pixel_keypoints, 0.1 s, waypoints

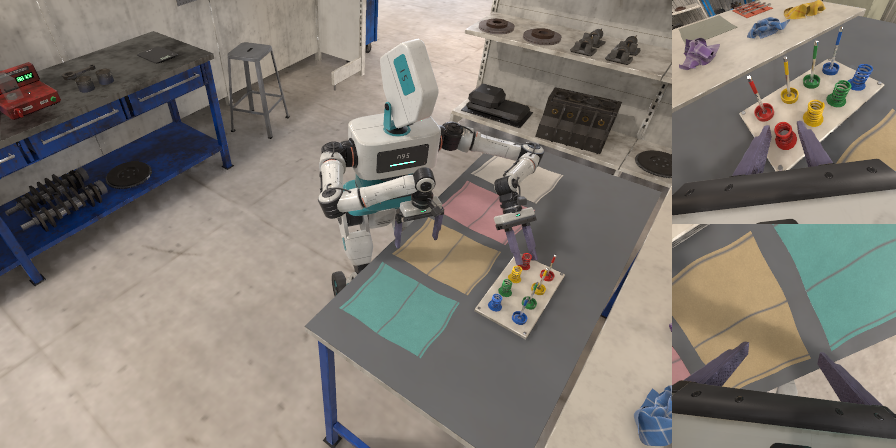R 279 54 1608, 2 74 67, -96 19 -18, 128. L 647 119 1574, 25 97 -6, -95 24 -22, 48. Base. Camera 2052, -2 -74 -67

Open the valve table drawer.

R582483500 L677486492679541492696533493 B500500500
